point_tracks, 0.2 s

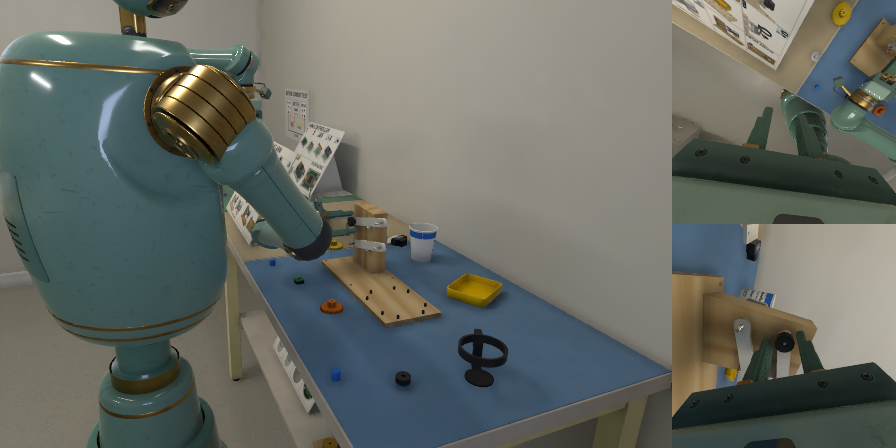R 34 -4 1214, 92 -10 38, -18 -97 19, 34. L -243 -208 1262, -2 95 30, 64 24 -73, 32. Base. Camera 486, 2 -95 -30
0: (304.0, 226.0, 1.168)
1: (350.5, 231.6, 1.209)
2: (346.5, 211.0, 1.219)
10: (241.6, 97.8, 1.226)
11: (248.6, 145.8, 1.243)
12: (238.7, 143.4, 1.281)
base: (0.000, 0.000, 0.000)

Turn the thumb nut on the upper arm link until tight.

0: (303.9, 225.6, 1.169)
1: (351.9, 229.1, 1.199)
2: (344.9, 213.1, 1.230)
10: (241.7, 97.9, 1.226)
11: (248.6, 145.9, 1.243)
12: (238.7, 143.5, 1.281)
